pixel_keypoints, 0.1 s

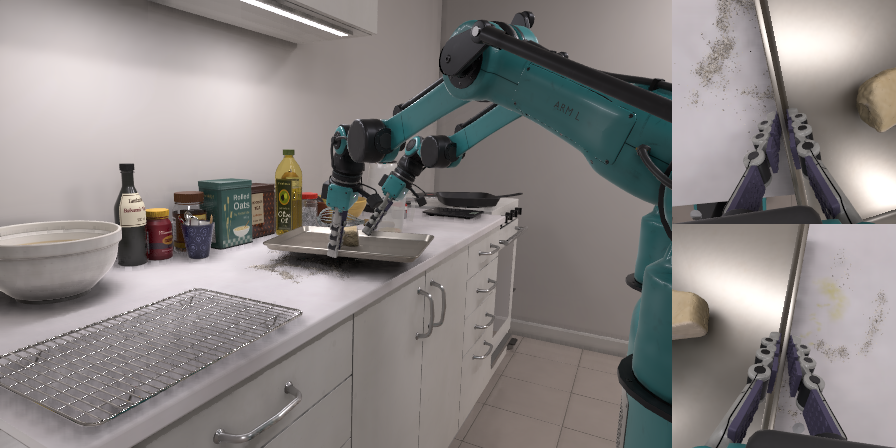R 96 12 1365, -53 83 18, 34 2 94, 10. L -3 55 1125, -15 91 40, 33 -33 88, 9. Camera 308, 1 -98 -17

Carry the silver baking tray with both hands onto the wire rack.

R556451498531504501533504494 L507461501500530497497534505
